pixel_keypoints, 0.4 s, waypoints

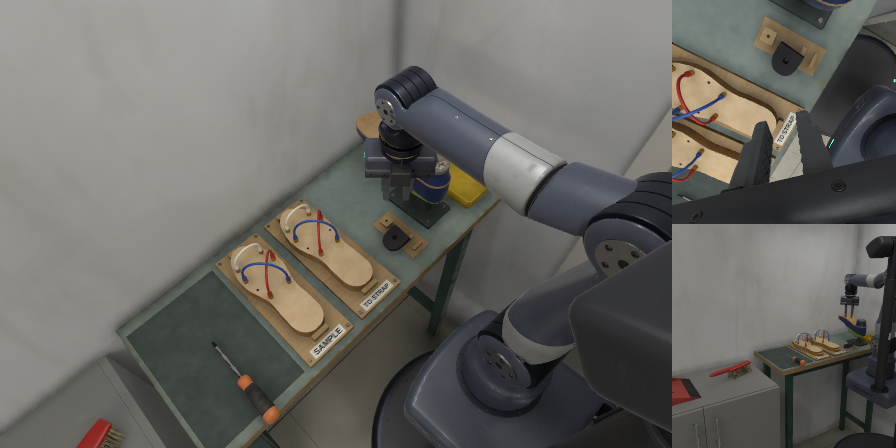R 107 -56 824, 5 52 86, 100 1 -7, 24. Base. Camera 884, -7 -55 -83

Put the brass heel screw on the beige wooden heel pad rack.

R599327577581396567604401561 B500500500
